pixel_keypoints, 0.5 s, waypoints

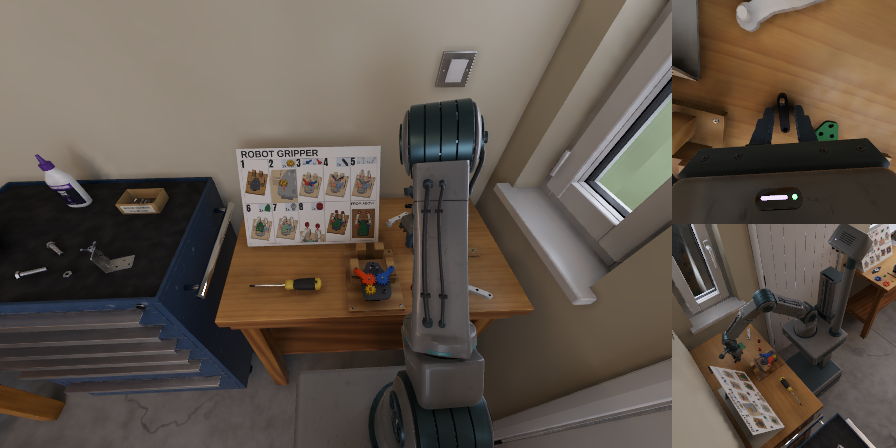R 249 57 863, 0 68 73, 91 -30 28, 28. Base. Camera 683, 0 -68 -73

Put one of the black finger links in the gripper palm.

R585485498574526503579523494 B500500500
